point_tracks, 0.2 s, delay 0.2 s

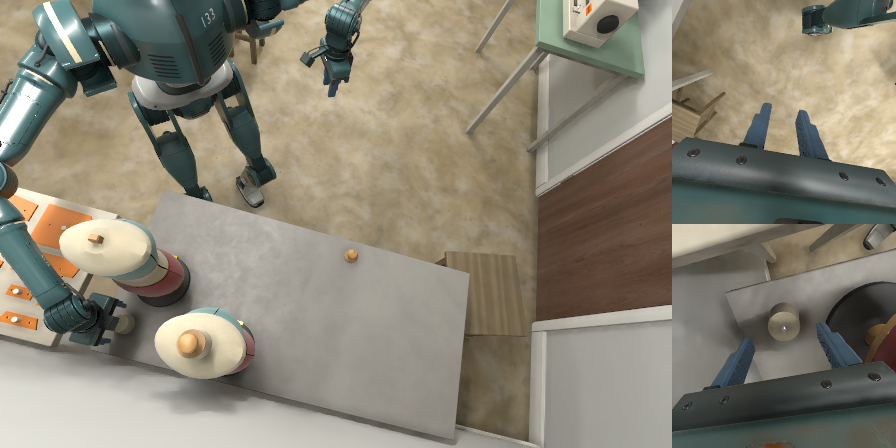R -574 253 910, -15 34 93, 23 -90 36, 79. L -18 -383 988, -15 34 93, -31 -91 28, 32. Base. Camera 1835, 15 -34 -93
0: (88.6, 317.2, 0.798)
1: (103.0, 341.2, 0.892)
2: (120.7, 302.4, 0.928)
10: (334.9, 52.0, 0.876)
11: (325.7, 78.4, 0.995)
12: (331.5, 93.3, 0.980)
base: (0.000, 0.000, 0.000)

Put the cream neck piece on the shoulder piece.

0: (93.9, 317.7, 0.822)
1: (107.3, 341.0, 0.916)
2: (124.4, 303.2, 0.952)
10: (334.9, 52.0, 0.876)
11: (325.7, 78.4, 0.995)
12: (331.5, 93.4, 0.980)
